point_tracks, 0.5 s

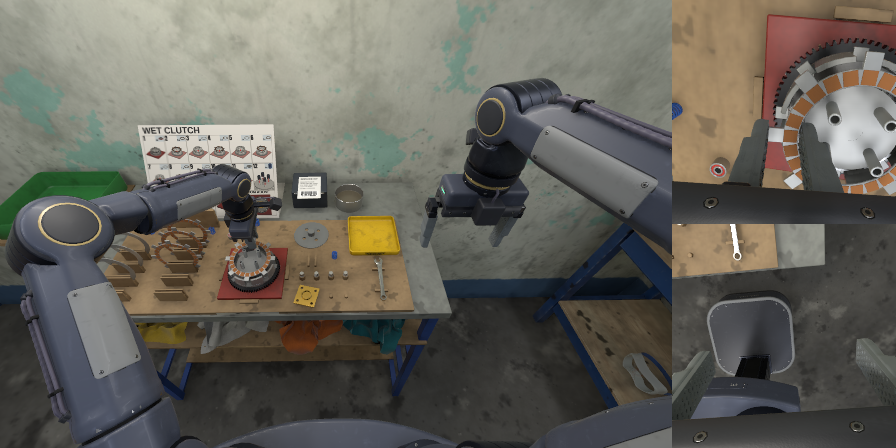R 212 25 513, 0 70 72, 100 -1 1, 110. L -230 44 832, 0 60 80, 1 80 -60, 23. Base. Camera 723, 0 -70 -72
0: (484.3, 181.6, 0.427)
1: (421.2, 238.0, 0.512)
2: (497.1, 237.2, 0.514)
10: (241.0, 211.7, 0.736)
11: (250.6, 245.6, 0.819)
12: (253.1, 232.6, 0.845)
base: (0.000, 0.000, 0.000)

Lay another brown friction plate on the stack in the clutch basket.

0: (484.3, 181.6, 0.427)
1: (421.1, 238.0, 0.512)
2: (497.1, 237.3, 0.514)
10: (242.3, 214.8, 0.747)
11: (251.8, 247.0, 0.831)
12: (253.6, 237.2, 0.852)
